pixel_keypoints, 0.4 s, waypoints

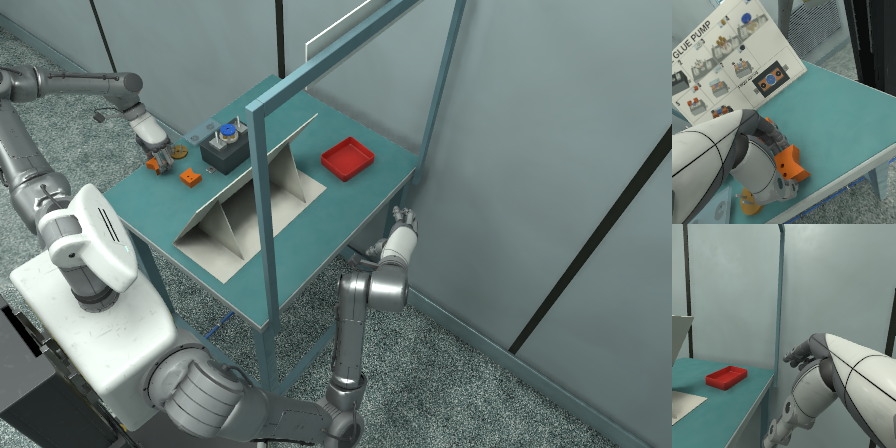R 114 18 1311, -24 -13 96, 64 -77 5, 104, tips 9 -10 133, 25 112 135, 7 113 135, -11 113 131. L -521 -179 1598, -5 60 80, -79 -52 34, 39, tips 14 -22 134, 26 -77 135, 7 -78 135, -11 -44 69. Base. Camera 1220, 5 -60 -80

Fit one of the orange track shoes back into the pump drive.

R564522500t500500500i500500500r500500500 L311339471315380471326392474t501483496i499510498m500507498r500500495 B500500500
